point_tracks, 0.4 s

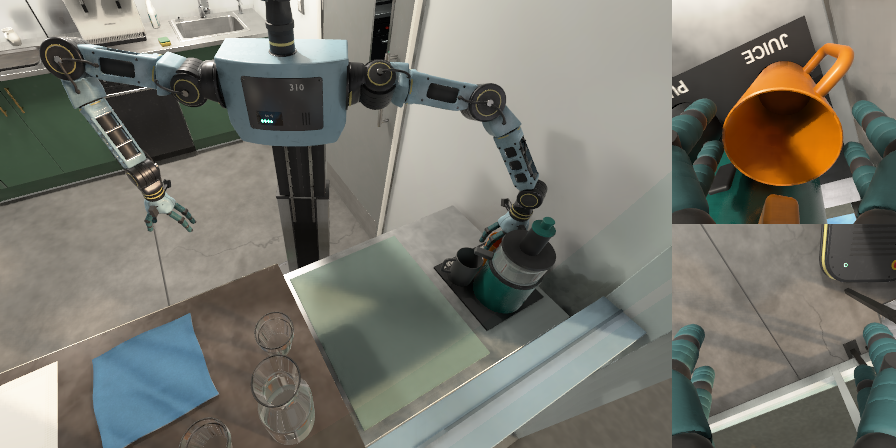R -554 1 1102, -1 66 75, 100 1 0, 112, tips 19 -66 131, 19 66 131, -19 66 131, -19 -66 131. L 554 63 1098, -2 67 74, 100 -4 7, 99, tips 18 58 131, 19 -57 131, -19 -58 131, -19 57 131. Base. Camera 965, 1 -66 -75
0: (156.2, 197.6, 1.013)
1: (150.9, 223.0, 1.102)
2: (190.0, 223.6, 1.102)
3: (0.019, -0.066, 0.131)
4: (0.019, 0.066, 0.131)
5: (-0.019, 0.066, 0.131)
6: (-0.019, -0.066, 0.131)
10: (515.8, 217.2, 1.009)
11: (517.3, 241.0, 1.102)
12: (483.2, 242.6, 1.094)
13: (0.018, 0.058, 0.131)
14: (0.019, -0.057, 0.131)
15: (-0.019, -0.058, 0.131)
16: (-0.019, 0.057, 0.131)
base: (0.000, 0.000, 0.000)

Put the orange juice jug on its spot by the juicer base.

0: (156.3, 197.7, 1.012)
1: (150.9, 223.1, 1.102)
2: (190.1, 223.7, 1.102)
10: (516.0, 203.3, 1.002)
11: (517.5, 228.4, 1.095)
12: (483.3, 229.9, 1.087)
13: (0.018, 0.057, 0.131)
